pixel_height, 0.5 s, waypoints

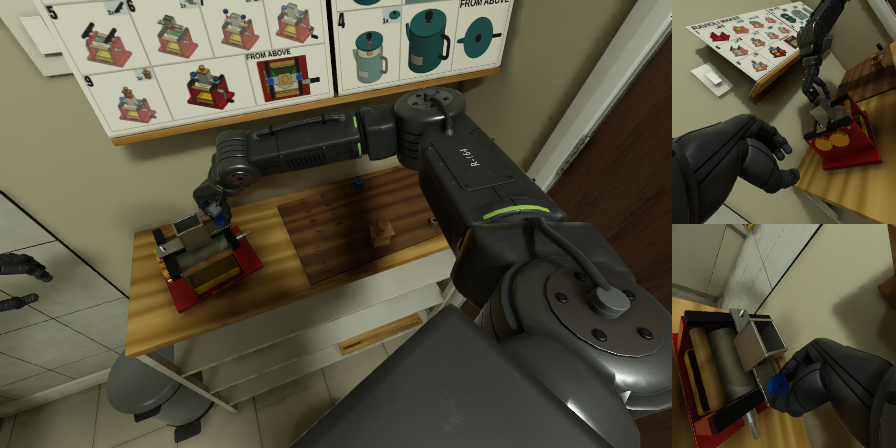R -245 465 410, 1 100 2, -91 0 40, 12, tips 13 23 104, 14 57 105, 5 38 58, -9 35 52, -18 34 48. L -461 406 214, 16 89 42, -33 45 -83, 20, tips 12 -23 104, 18 -56 105, 3 -55 105, -10 -56 102, -23 -58 92. Base. Head -38 50. Camera 605, 0 76 64, 100 0 0

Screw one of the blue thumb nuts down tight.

R219216141500500500505t492498500i508502500m500500499r500500500l500500500 L034286199500500500501t500500500i500500500m500500500r500499500l500499500 B500500500 E500500
